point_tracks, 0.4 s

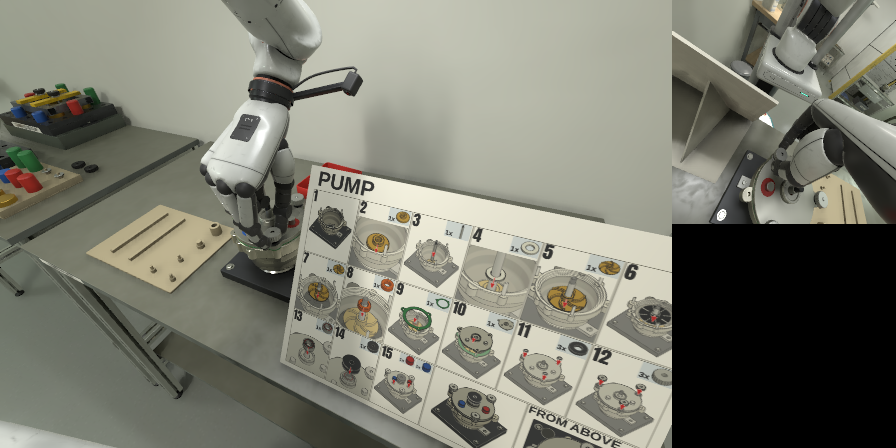R -104 12 500, 5 78 63, -49 57 -66, 9, tips 22 45 177, 22 87 178, 9 63 89, -15 61 79, -31 59 72. Camera 1321, -5 -77 -63
0: (254.7, 164.0, 0.424)
1: (276.2, 225.5, 0.509)
2: (265.1, 235.8, 0.490)
3: (0.022, 0.045, 0.177)
4: (0.022, 0.087, 0.178)
5: (0.009, 0.063, 0.089)
6: (-0.015, 0.061, 0.079)
7: (-0.031, 0.059, 0.072)

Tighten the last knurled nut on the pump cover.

0: (255.4, 164.6, 0.425)
1: (276.1, 228.0, 0.505)
2: (265.7, 233.7, 0.495)
3: (0.023, 0.057, 0.174)
4: (0.024, 0.076, 0.174)
5: (0.009, 0.063, 0.090)
